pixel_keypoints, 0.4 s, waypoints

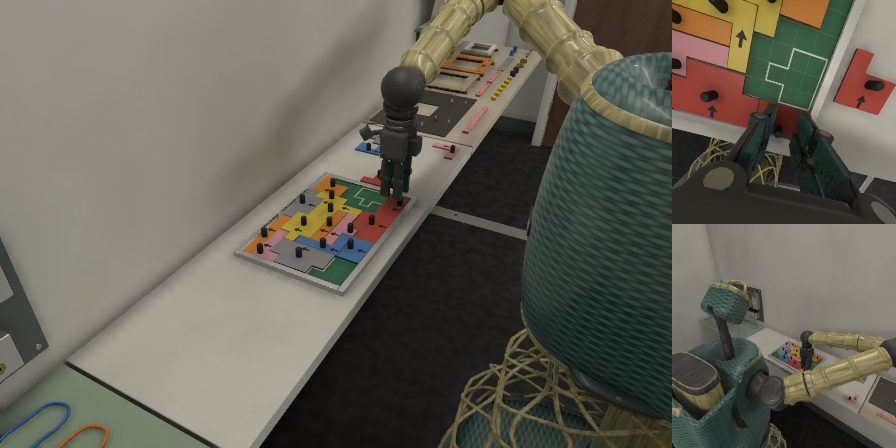R 134 -85 1185, 0 82 57, 48 -50 72, 28. Camera 657, 1 -82 -57

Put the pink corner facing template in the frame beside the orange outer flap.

R576337531568414532576403527
